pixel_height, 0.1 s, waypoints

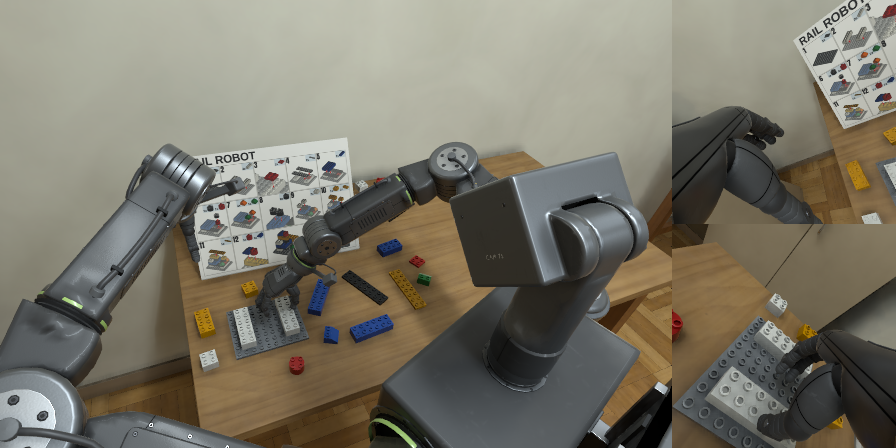R -91 742 585, 0 100 0, -94 0 -34, 42, tips 12 11 104, 20 67 105, 5 66 105, -9 34 52, -18 33 47. L -235 473 509, 0 100 0, 65 0 -76, 81, tips 13 10 103, 18 -89 104, 3 -90 105, -11 -90 102, -24 -88 86. Base. Camera 789, 3 64 76, 100 -4 0

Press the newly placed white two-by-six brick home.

R274310046500499500499t500500500i500499499m500500501r500500500l500500500 L180239316 B500500500
